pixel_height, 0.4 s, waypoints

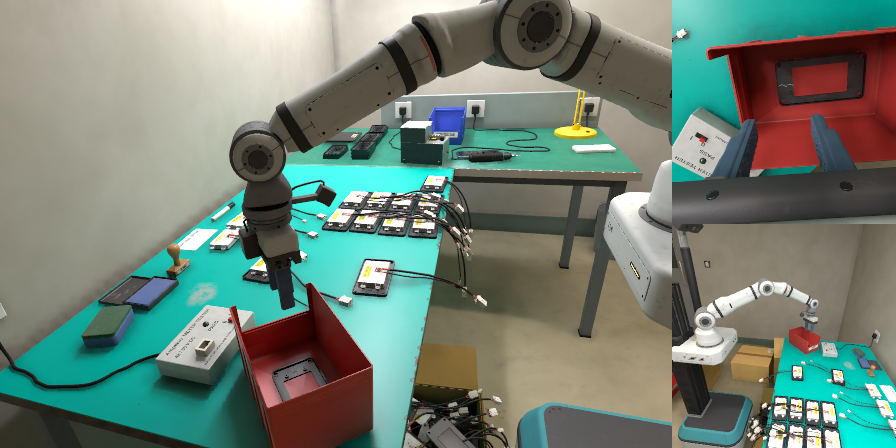R -113 369 542, 0 100 1, 40 1 -91, 48. Camera 541, -3 43 90, 100 8 0

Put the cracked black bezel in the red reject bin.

done
